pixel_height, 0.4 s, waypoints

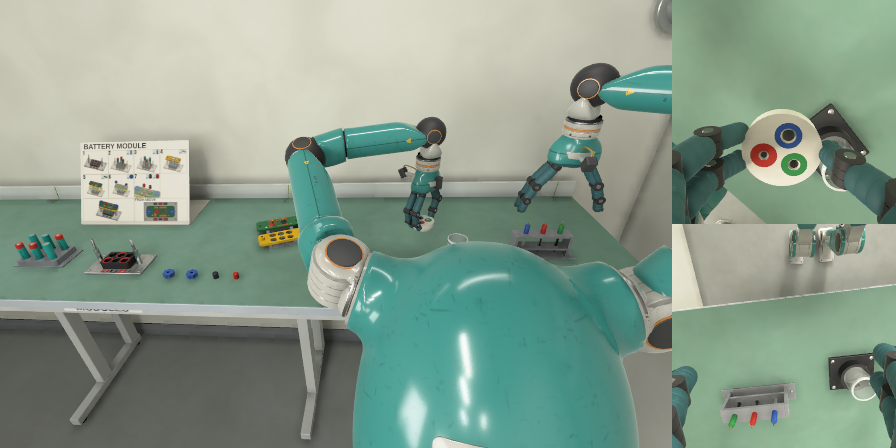R 445 374 667, 0 100 0, -99 0 15, 126, tips 0 -75 146, 12 74 147, -12 74 147. L 208 498 838, 0 100 0, 75 0 67, 50, tips 0 33 145, 12 -34 146, -12 -34 146. Camera 645, -3 51 86, 100 5 0

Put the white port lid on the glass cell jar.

R558203271500500500500 L459218142500511500485t500483495i500515497m500515497
